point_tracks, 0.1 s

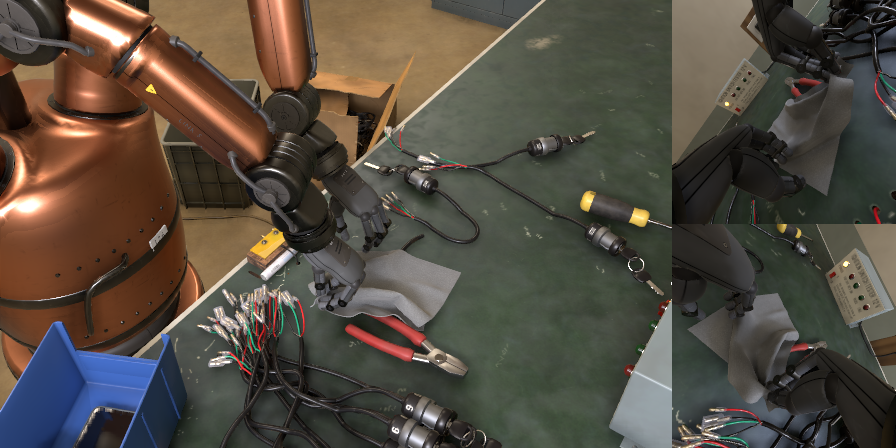R -11 91 910, -27 65 71, 94 34 5, 0, tips 12 31 105, 21 38 104, 3 40 106, -10 38 102. L 30 23 1011, 6 73 68, -82 -35 45, 26, tips 12 -20 105, 18 -59 105, 3 -58 105, -10 -59 102. Camera 755, -5 -72 -69
0: (353.2, 234.2, 0.825)
1: (319.9, 288.7, 0.910)
2: (333.9, 293.7, 0.911)
3: (0.012, 0.031, 0.105)
4: (0.021, 0.038, 0.104)
5: (0.003, 0.040, 0.106)
6: (-0.010, 0.038, 0.102)
10: (351.7, 175.8, 0.929)
11: (342.5, 232.9, 1.021)
12: (368.1, 244.1, 1.000)
13: (0.012, -0.020, 0.105)
14: (0.018, -0.059, 0.105)
15: (0.003, -0.058, 0.105)
16: (-0.010, -0.059, 0.102)

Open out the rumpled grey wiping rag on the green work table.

0: (354.3, 234.7, 0.826)
1: (319.7, 288.8, 0.910)
2: (333.6, 293.9, 0.912)
3: (0.014, 0.051, 0.097)
4: (0.016, 0.030, 0.100)
5: (0.004, 0.033, 0.102)
10: (346.8, 179.9, 0.928)
11: (337.4, 236.6, 1.020)
12: (364.0, 247.1, 1.001)
13: (0.013, -0.020, 0.105)
14: (0.018, -0.059, 0.106)
16: (-0.010, -0.060, 0.102)
